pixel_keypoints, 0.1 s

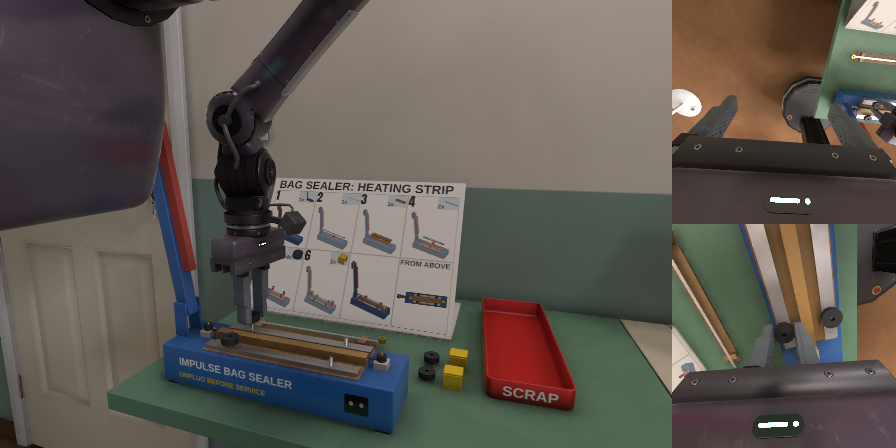R -125 131 636, 1 98 18, -51 16 -85, 24. L -388 -153 789, 0 98 18, 94 6 -33, 110. Base. Camera 341, 0 -98 -18

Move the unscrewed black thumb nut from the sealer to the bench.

R415504498427614496408626504 L286275500320376500266376500 B500500500
